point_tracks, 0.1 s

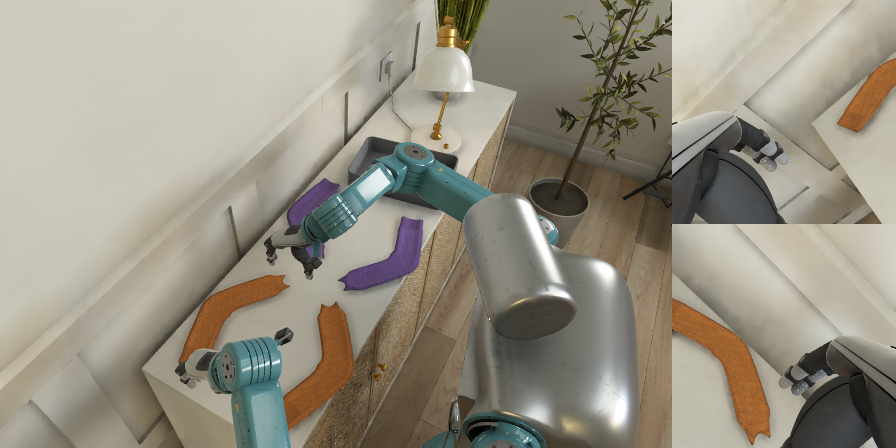R -102 95 1159, 0 70 72, -88 -34 33, 80, tips 15 -1 125, 21 92 127, 4 96 126. L -205 286 901, 0 70 71, 90 31 -31, 79, tips 15 0 125, 21 -92 127, 4 -96 126. Base. Camera 1063, 0 -70 -72
0: (285.9, 228.4, 1.072)
1: (308.8, 273.8, 1.142)
2: (270.5, 257.2, 1.175)
3: (0.015, -0.001, 0.125)
4: (0.021, 0.092, 0.127)
5: (0.004, 0.096, 0.126)
10: (204.3, 351.9, 0.815)
11: (240.8, 400.0, 0.886)
12: (193.8, 376.5, 0.917)
13: (0.015, 0.000, 0.125)
14: (0.021, -0.092, 0.127)
15: (0.004, -0.096, 0.126)
base: (0.000, 0.000, 0.000)

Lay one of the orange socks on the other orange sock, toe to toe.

0: (280.2, 231.9, 1.093)
1: (302.5, 276.9, 1.162)
2: (266.1, 259.3, 1.197)
3: (0.015, 0.002, 0.125)
4: (0.021, 0.104, 0.125)
5: (0.004, 0.091, 0.126)
10: (199.2, 341.5, 0.865)
11: (233.1, 388.2, 0.936)
12: (189.8, 364.5, 0.967)
13: (0.015, -0.004, 0.125)
14: (0.021, -0.104, 0.125)
15: (0.004, -0.091, 0.125)
